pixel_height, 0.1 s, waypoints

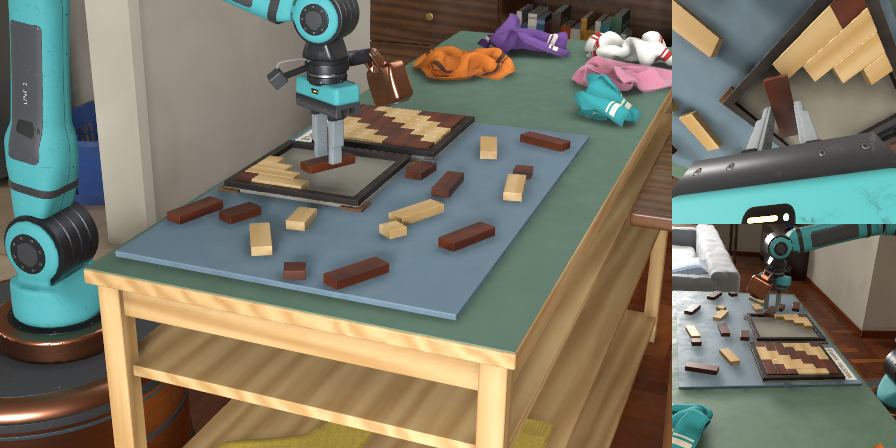R -19 540 1625, 0 100 -1, -60 1 80, 29. Camera 612, 0 38 93, 100 1 0

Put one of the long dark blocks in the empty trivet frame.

R299132071501463501471
